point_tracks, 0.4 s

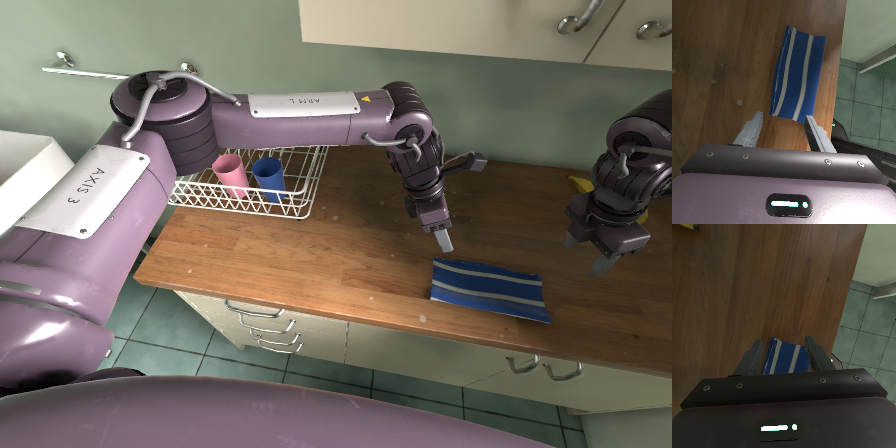R 477 60 564, 27 64 72, 12 72 -68, 60. L 218 18 594, 46 64 61, -10 72 -68, 60. Camera 621, 0 -59 -81
0: (608.3, 212.7, 0.478)
1: (569.1, 238.5, 0.591)
2: (598.2, 271.6, 0.537)
10: (426.3, 189.9, 0.520)
11: (445.7, 247.4, 0.566)
12: (439.7, 218.0, 0.621)

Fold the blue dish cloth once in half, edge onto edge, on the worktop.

done
